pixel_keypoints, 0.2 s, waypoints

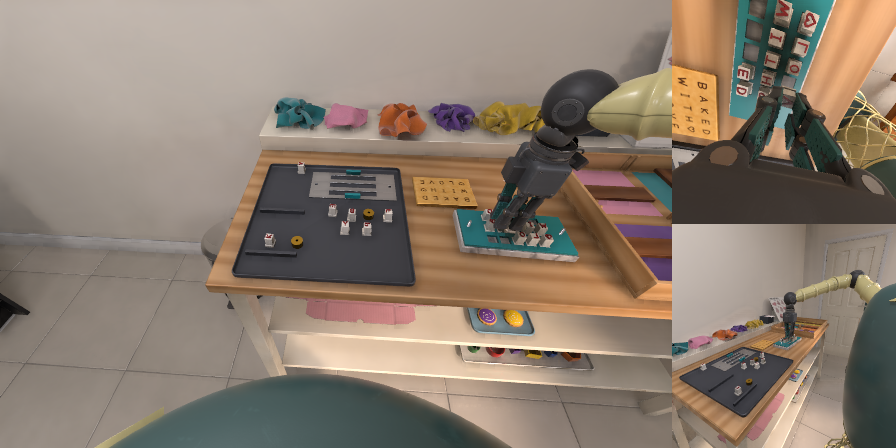R 344 -14 590, 0 68 73, -12 72 -68, 15. Camera 1353, 0 -69 -73

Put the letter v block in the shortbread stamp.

R697430530667492521671508529
